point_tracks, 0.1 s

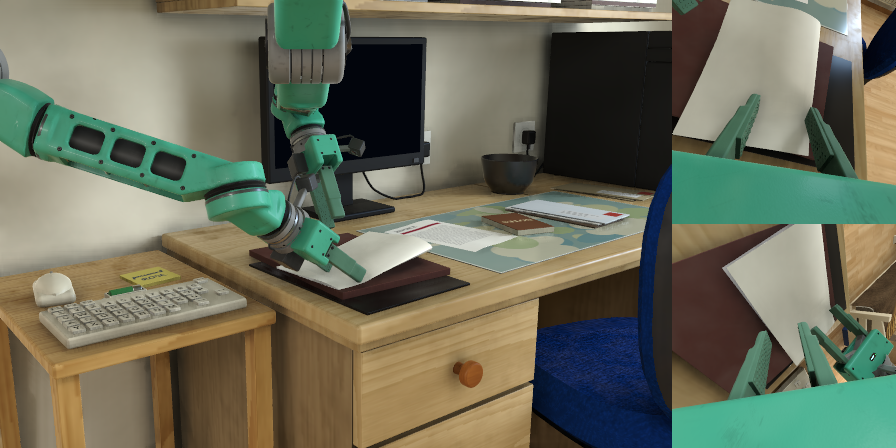R -4 -1 1246, 27 91 -31, 36 -39 -85, 36. L 12 69 1129, 59 46 66, 67 18 -72, 60. Base. Camera 360, 0 -97 -23
0: (313.7, 158.8, 1.283)
1: (326.9, 228.6, 1.270)
2: (338.7, 215.5, 1.222)
10: (293.2, 233.0, 1.050)
11: (361.2, 274.7, 1.100)
12: (325.6, 263.1, 1.158)
base: (0.000, 0.000, 0.000)

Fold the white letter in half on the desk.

0: (323.7, 152.4, 1.273)
1: (332.8, 224.0, 1.269)
2: (342.6, 213.2, 1.215)
10: (291.8, 235.7, 1.051)
11: (359.2, 277.9, 1.102)
12: (323.7, 265.9, 1.159)
